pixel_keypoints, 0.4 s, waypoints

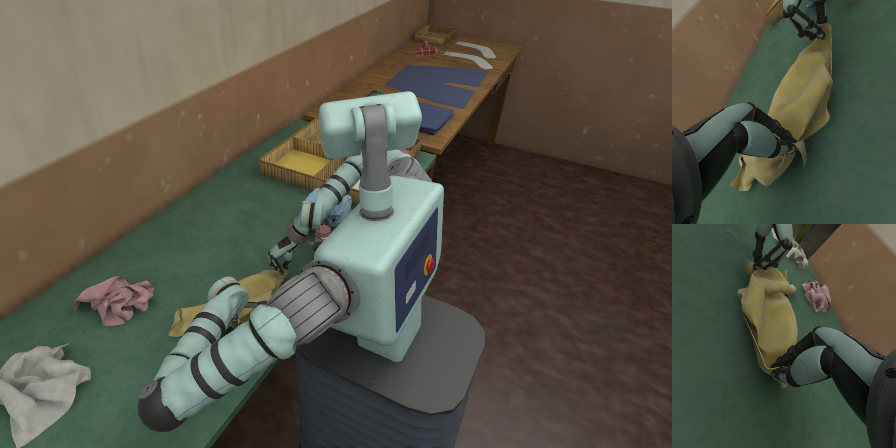R -161 137 1431, -2 80 60, -97 14 -22, 0, tips 11 34 105, 18 40 105, 2 40 105. L -270 249 1280, -2 80 60, 35 57 -75, 0, tips 12 -37 105, 18 -42 105, 2 -40 104. Base. Camera 1016, 2 -80 -60

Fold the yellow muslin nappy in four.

R441507487447554487441556487t505531484i497480489m502491495 L389577480395634479394623483t504470484i497518490m503508495 B500500500
